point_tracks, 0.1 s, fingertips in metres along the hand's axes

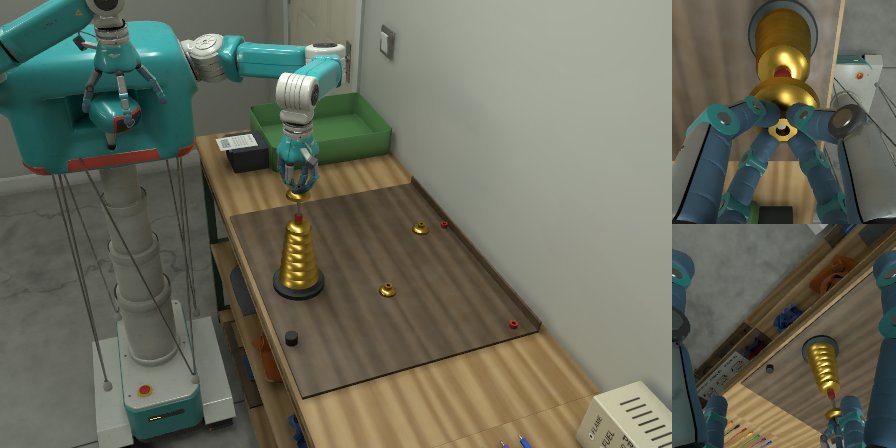R -421 -242 1217, -4 80 60, 94 -17 29, 126, tips 0 -73 123, 72 0 123, 0 72 123, -72 0 123. L -81 -82 1299, -3 80 59, -41 53 -74, 12, tips 0 12 123, 13 0 123, 0 -14 123, -13 0 123. Base. Camera 998, 3 -80 -60
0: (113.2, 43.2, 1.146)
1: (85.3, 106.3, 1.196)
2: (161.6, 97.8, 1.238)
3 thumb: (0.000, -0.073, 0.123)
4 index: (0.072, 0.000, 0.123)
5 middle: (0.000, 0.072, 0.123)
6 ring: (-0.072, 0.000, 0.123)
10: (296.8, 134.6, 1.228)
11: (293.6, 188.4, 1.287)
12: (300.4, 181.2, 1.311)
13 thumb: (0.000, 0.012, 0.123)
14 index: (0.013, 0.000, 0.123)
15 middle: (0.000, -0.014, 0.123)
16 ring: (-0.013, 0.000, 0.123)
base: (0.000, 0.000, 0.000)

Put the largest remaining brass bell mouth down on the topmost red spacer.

0: (113.1, 43.2, 1.146)
1: (85.2, 106.3, 1.196)
2: (161.5, 97.8, 1.238)
10: (296.4, 144.7, 1.241)
11: (294.5, 196.1, 1.305)
12: (298.8, 191.4, 1.320)
13 thumb: (0.000, 0.002, 0.118)
14 index: (0.000, 0.000, 0.116)
15 middle: (0.000, 0.001, 0.115)
16 ring: (0.000, 0.000, 0.116)
